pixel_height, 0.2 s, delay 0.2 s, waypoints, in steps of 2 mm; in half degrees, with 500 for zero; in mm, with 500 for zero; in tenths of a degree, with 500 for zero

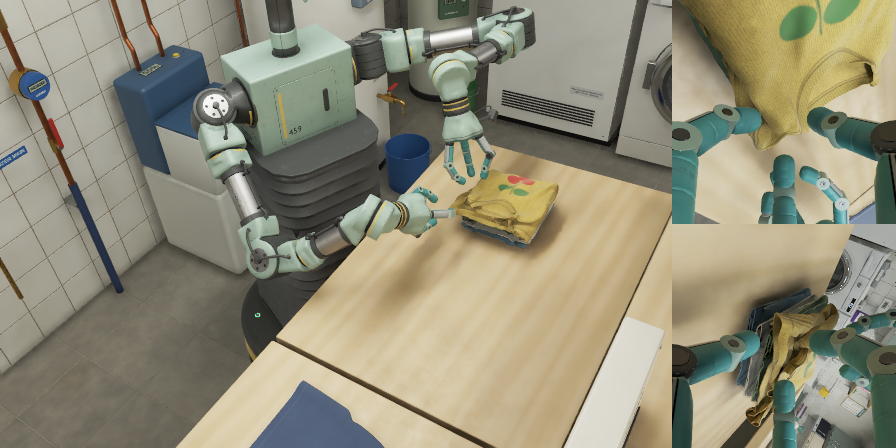R 140 1007 1178, 63 50 60, 46 -86 23, 43, tips 0 -29 147, 25 15 147, -25 15 147. L 227 964 1250, 19 91 -38, 81 -36 -46, 40, tips 0 28 146, 24 -14 146, -24 -14 146. Base. Camera 1900, -6 65 75, 100 9 0

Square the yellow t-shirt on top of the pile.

R437210447500501500499t500500500i500500499m500500499 L467181458505498483501t500500500i500500500m500500501 B500500500
